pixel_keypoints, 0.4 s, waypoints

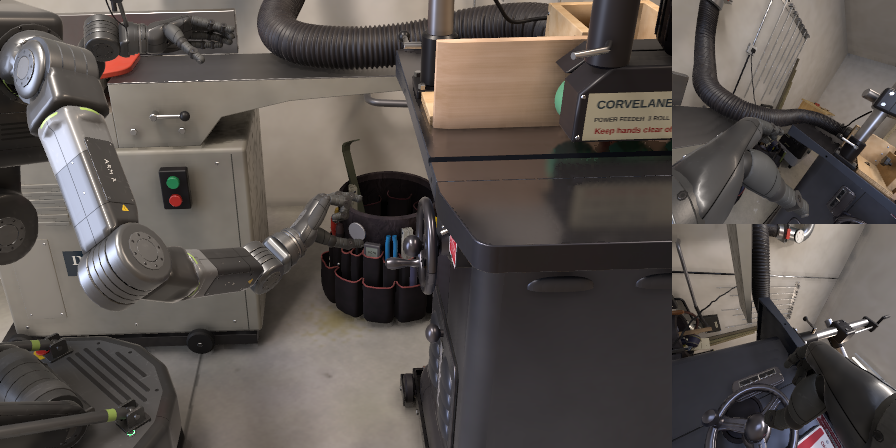R 38 -7 1379, 92 8 38, -2 -97 25, 48, tips 15 4 125, 15 89 125, 6 44 75, -10 41 66, -21 39 60. L -247 -365 1500, 90 42 -14, -40 64 -65, 96, tips 15 12 123, 21 -106 124, 4 -106 125, -13 -107 122, -28 -104 102. Camera 1368, -2 -87 -50

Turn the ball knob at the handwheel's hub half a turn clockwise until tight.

R453480503513511503513464502t500500500i501501501m500500500r500500500l500500500 L328198500363252500392211500
